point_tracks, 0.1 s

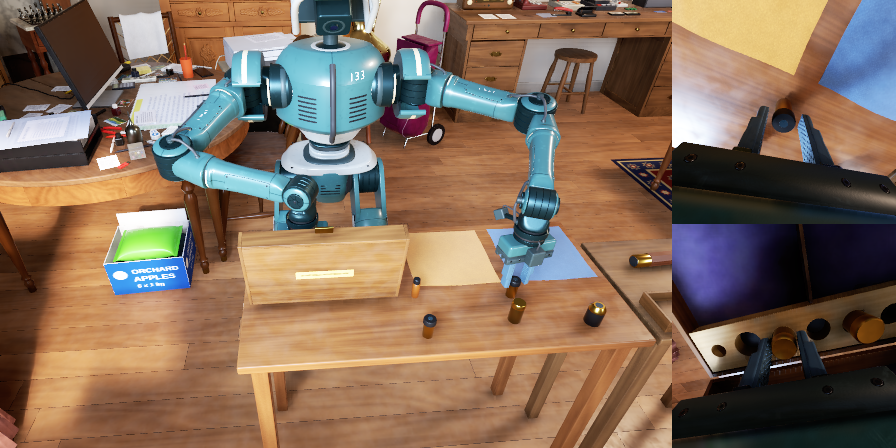R -73 104 1071, 0 81 59, 100 -4 6, 32. L 408 126 1050, 0 81 59, 97 -15 21, 38. Base. Camera 1529, 0 -81 -59
0: (301.6, 226.5, 1.000)
1: (292.4, 268.4, 1.070)
2: (314.9, 267.3, 1.073)
10: (527.4, 236.8, 0.979)
11: (525.4, 276.2, 1.056)
12: (502.8, 280.6, 1.044)
base: (0.000, 0.000, 0.000)

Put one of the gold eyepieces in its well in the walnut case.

0: (301.4, 222.4, 0.994)
1: (292.2, 264.8, 1.063)
2: (314.8, 263.7, 1.067)
10: (527.2, 238.2, 0.981)
11: (521.6, 278.2, 1.056)
12: (506.4, 281.1, 1.048)
